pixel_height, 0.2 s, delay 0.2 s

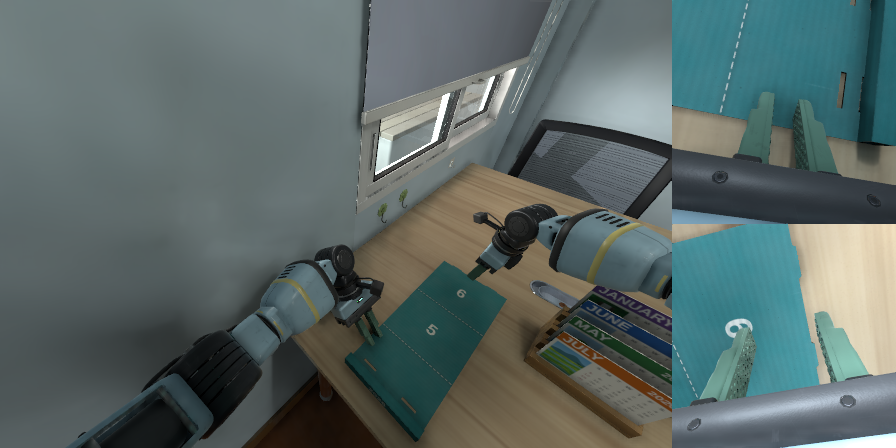R 391 547 438, -8 98 19, 73 -7 68, 50. L 90 599 277, 45 76 -47, -73 1 -69, 18. Head -3 41. Camera 617, 0 66 75, 100 0 0

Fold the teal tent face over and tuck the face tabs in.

R480265062500501500500 L371338003501499502499 E501500
